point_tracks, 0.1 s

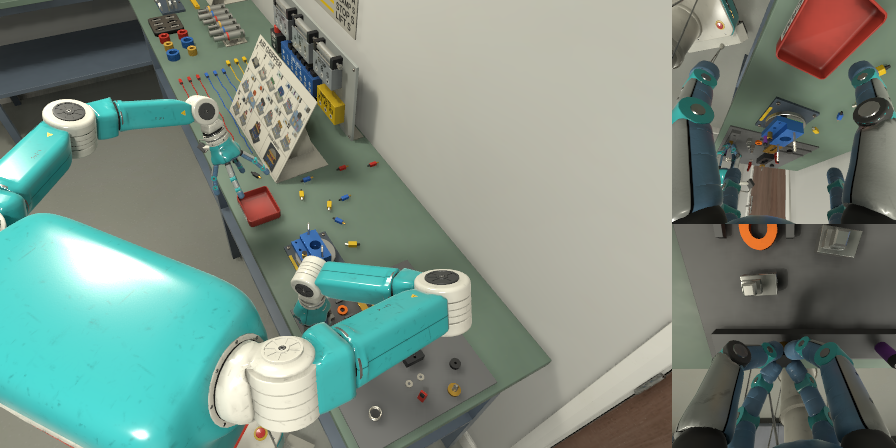R -57 247 1114, -3 64 77, -30 73 -61, 8, tips 0 -10 122, 10 0 123, 0 11 122, -11 0 122. L -255 -115 1232, 34 76 55, -15 -53 83, 126, tips 0 73 123, 73 0 123, 0 -73 123, -73 0 123. Base. Camera 1057, 3 -63 -77
0: (311.0, 299.3, 1.022)
1: (313.5, 319.3, 1.123)
2: (309.7, 329.3, 1.106)
3: (0.000, -0.010, 0.122)
4: (0.010, 0.000, 0.123)
5: (0.000, 0.011, 0.122)
6: (-0.011, 0.000, 0.122)
10: (218.9, 142.1, 1.166)
11: (240.9, 168.7, 1.293)
12: (239.7, 193.3, 1.171)
13: (0.000, 0.073, 0.123)
14: (0.073, 0.000, 0.123)
15: (0.000, -0.073, 0.123)
16: (-0.073, 0.000, 0.123)
base: (0.000, 0.000, 0.000)

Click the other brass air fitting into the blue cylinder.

0: (310.7, 298.1, 1.017)
1: (312.7, 319.8, 1.115)
2: (310.0, 327.0, 1.103)
3: (0.000, 0.001, 0.116)
4: (-0.007, 0.000, 0.112)
5: (0.000, -0.004, 0.113)
6: (0.004, 0.000, 0.113)
